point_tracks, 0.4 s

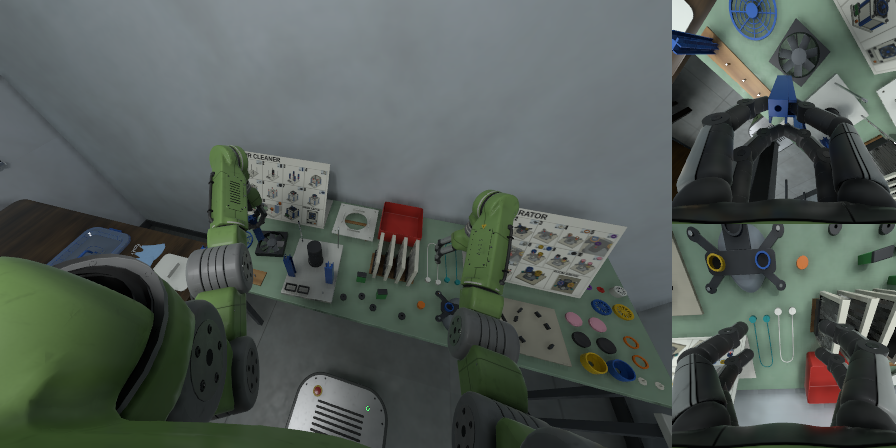R 386 117 763, 0 62 78, -96 -21 17, 78, tips 18 -47 146, 18 47 147, -18 47 147, -18 -47 147. L -282 -7 802, -2 62 79, 85 -41 34, 14, tips 18 9 146, 18 -21 146, -18 -5 145, -18 5 145. Base. Head 16 52. Camera 882, 0 -62 -79
0: (469.5, 237.7, 0.669)
1: (468.7, 262.2, 0.755)
2: (437.4, 255.0, 0.771)
3: (0.018, -0.047, 0.146)
4: (0.018, 0.047, 0.147)
5: (-0.018, 0.047, 0.147)
6: (-0.018, -0.047, 0.147)
10: (243.0, 196.2, 0.707)
11: (257.9, 218.9, 0.807)
12: (248.4, 222.9, 0.796)
13: (0.018, 0.009, 0.146)
14: (0.018, -0.021, 0.146)
15: (-0.018, -0.005, 0.145)
16: (-0.018, 0.005, 0.145)
base: (0.000, 0.000, 0.000)
head: (0.277, 0.901)

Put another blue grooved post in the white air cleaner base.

0: (469.6, 237.8, 0.669)
1: (468.8, 262.3, 0.755)
2: (437.4, 255.0, 0.771)
4: (0.018, 0.047, 0.146)
5: (-0.018, 0.047, 0.146)
6: (-0.018, -0.047, 0.146)
10: (271.9, 177.3, 0.697)
11: (281.6, 204.4, 0.792)
12: (275.6, 204.6, 0.791)
13: (0.018, -0.012, 0.134)
14: (0.018, 0.011, 0.132)
15: (-0.018, 0.023, 0.128)
16: (-0.018, -0.023, 0.127)
head: (0.275, 0.901)
